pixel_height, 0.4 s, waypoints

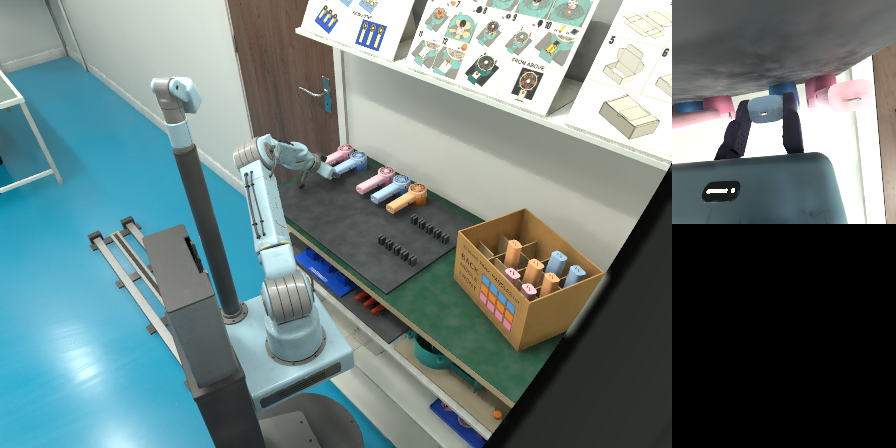R -96 1036 1600, 57 67 47, -63 0 77, 35. Base. Camera 1085, -4 63 78, 100 7 0

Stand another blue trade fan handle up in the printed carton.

R329170049500500500465 B500500500
